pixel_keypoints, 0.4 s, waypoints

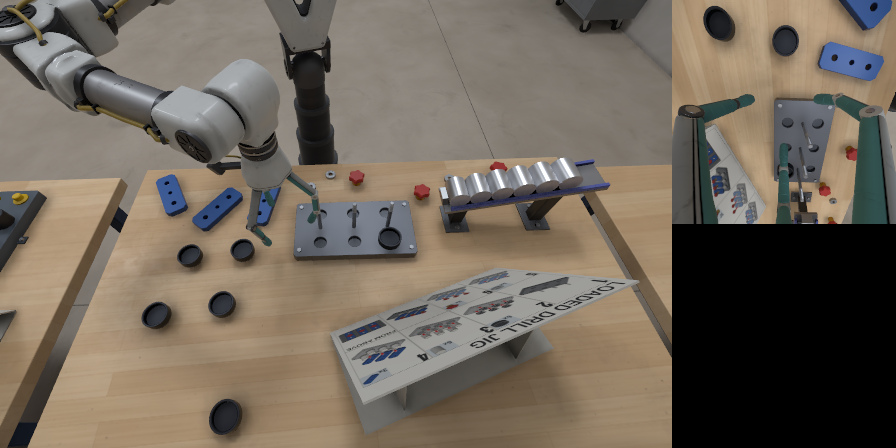R -112 -7 647, 4 55 84, 46 -75 47, 101, tips 0 -57 199, 50 29 199, -49 28 200. Base. Camera 679, -3 -54 -84

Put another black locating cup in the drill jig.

R384481621384558606417495601t500500500i500500500m500500500 B500500500
